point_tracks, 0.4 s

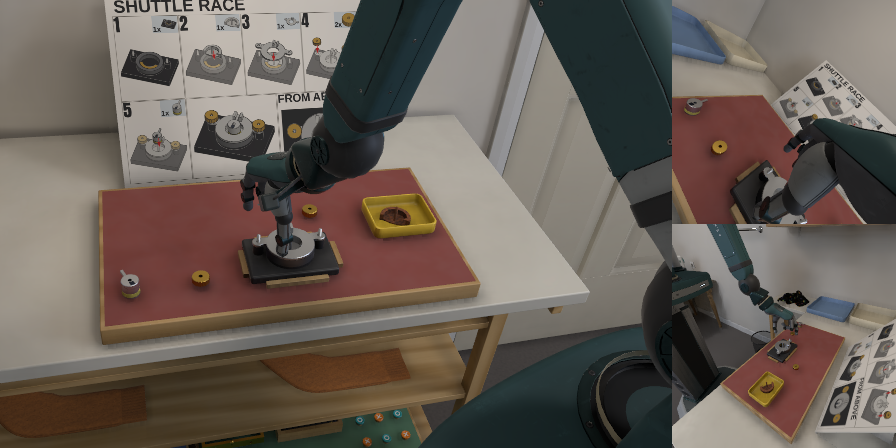R -95 -1 930, -16 74 66, -54 -62 57, 54, tips 15 0 124, 15 93 125, 6 43 75. Base. Camera 689, 9 -78 -62
0: (273.3, 149.9, 0.851)
1: (277.5, 240.1, 0.909)
2: (250.9, 205.6, 0.951)
3: (0.015, 0.000, 0.124)
4: (0.015, 0.093, 0.125)
5: (0.006, 0.043, 0.075)
base: (0.000, 0.000, 0.000)

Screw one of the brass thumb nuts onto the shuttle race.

0: (246.5, 157.8, 0.842)
1: (259.4, 241.1, 0.910)
2: (233.9, 217.5, 0.938)
3: (0.015, 0.012, 0.124)
4: (0.015, 0.081, 0.125)
5: (0.007, 0.043, 0.074)
